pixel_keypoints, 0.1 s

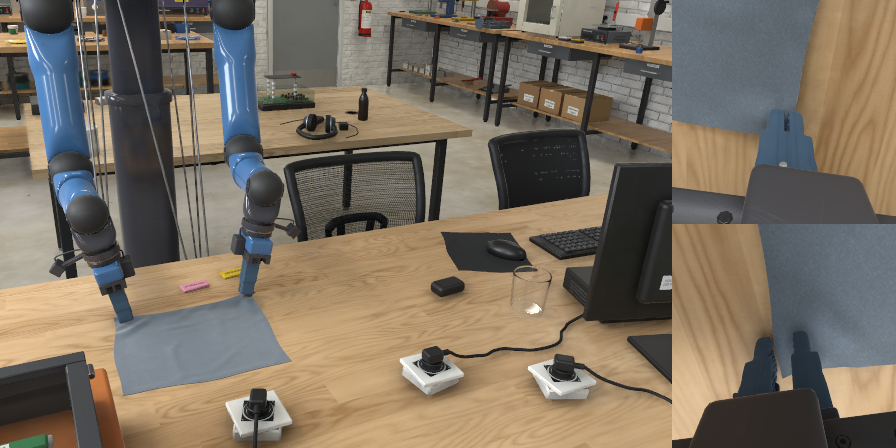R -429 181 1297, 17 89 41, 39 32 -86, 16. L -193 136 1375, -21 94 26, -39 -32 87, 2. Camera 696, 4 -92 -38

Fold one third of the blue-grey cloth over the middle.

R270556498288629495290638500 L420515500409589502411597498
